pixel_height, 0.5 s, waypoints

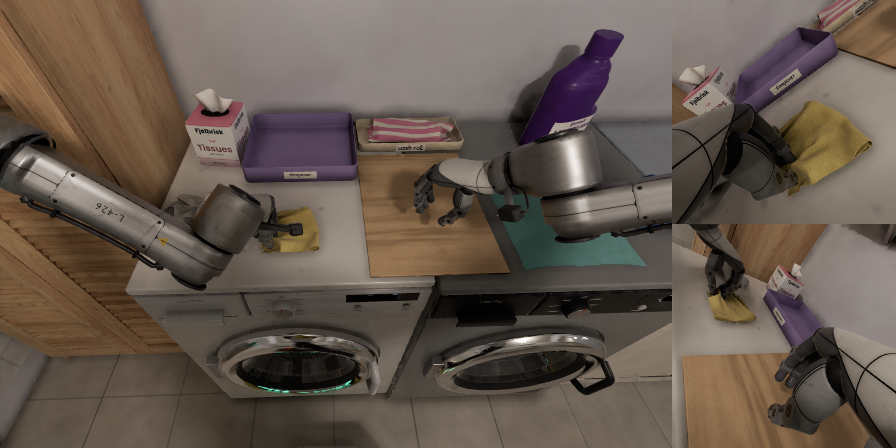R 186 457 426, -11 99 10, -71 -15 69, 29, tips 15 28 134, 25 73 135, 6 74 135, -11 74 131. L -138 528 420, -1 100 6, 8 6 -100, 8, tips 17 -39 134, 25 -63 136, 7 -64 135, -11 -63 131. Base. Head 0 49. Camera 549, 0 75 66, 100 0 0

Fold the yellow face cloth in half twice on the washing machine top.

R432211093500500501501t500501500i500500500m500500500r500500500 L267230044500500500523t498512500i500488500m500488500r500487500 B500500500
